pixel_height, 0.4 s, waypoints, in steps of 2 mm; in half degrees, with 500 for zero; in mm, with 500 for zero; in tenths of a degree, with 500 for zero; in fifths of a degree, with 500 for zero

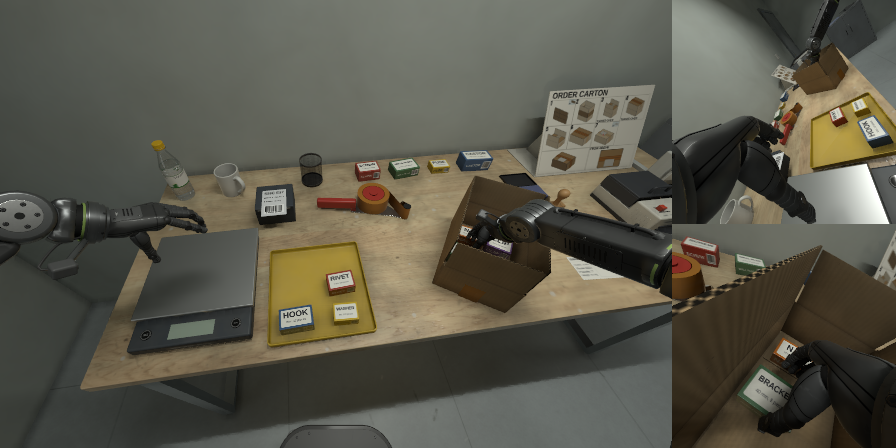R 367 579 434, -33 94 -8, 42 22 88, 66, tips 12 0 104, 17 79 105, 3 78 105, -11 78 102, -23 79 90. L -301 405 307, 21 97 15, -79 26 -56, 81, tips 13 10 103, 18 -89 104, 3 -90 105, -10 -90 102, -23 -88 86. Base. Head 0 49. Camera 1537, 0 75 66, 100 0 0

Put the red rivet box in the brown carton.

R493206552500497499499t500500500i500500500m500499500r500501500l500500500 L178242566t500500500i500500500m500500500r500501501l500500500 B500500500 E500500
